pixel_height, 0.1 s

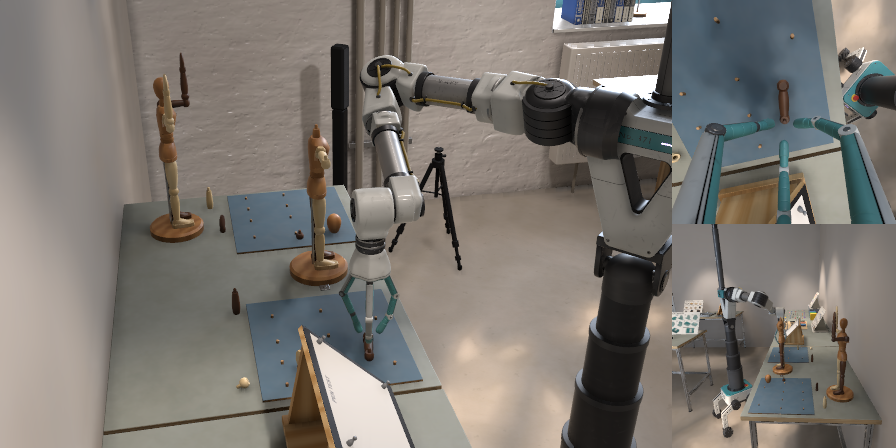R 65 976 1357, 0 100 0, 84 0 -54, 33, tips 0 -23 199, 20 12 200, -20 11 200. Base. Camera 1050, 0 47 88, 100 0 0

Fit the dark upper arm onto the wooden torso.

R368339051500495501501i500500500m500500500
